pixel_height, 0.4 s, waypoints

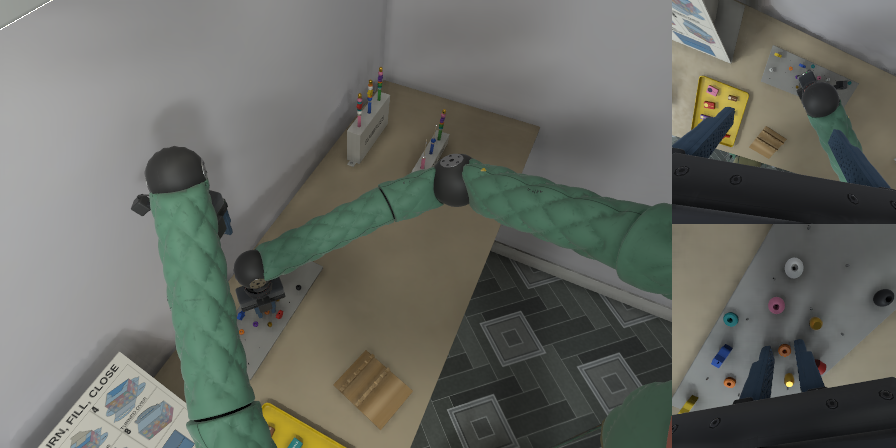R -210 1101 548, 0 100 0, 93 0 37, 25. L -247 702 465, 0 100 0, 33 0 94, 110. Base. Camera 1123, -2 80 60, 100 2 0

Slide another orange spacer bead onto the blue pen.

R265309021500500500486 L210253421500500500500 B500500500
